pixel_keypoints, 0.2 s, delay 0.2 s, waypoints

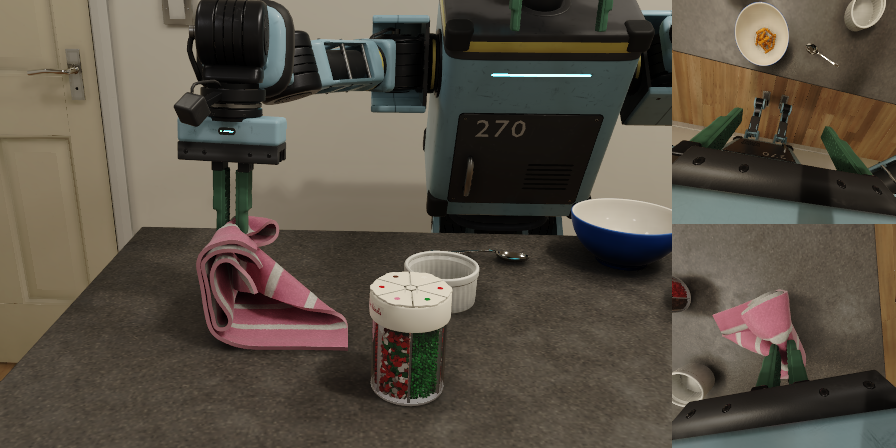R -117 0 769, -4 97 23, -99 -6 11, 10. L 317 -288 968, 0 94 35, -100 -2 5, 110. Camera 1291, 0 -94 -35

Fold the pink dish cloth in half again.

R395336500404496500384495499 L730103500
